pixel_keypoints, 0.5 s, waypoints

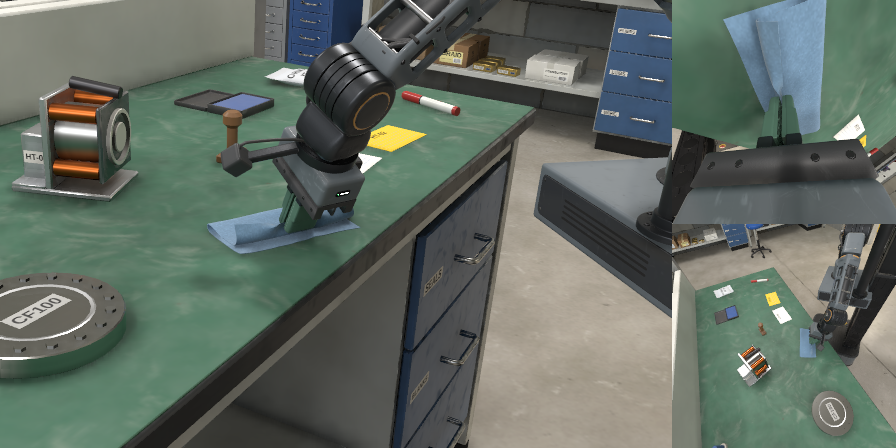R -43 -8 933, -30 68 67, -51 -71 49, 2. Camera 387, 7 -92 -40

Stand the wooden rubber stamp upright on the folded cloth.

R494336493479488480448422507
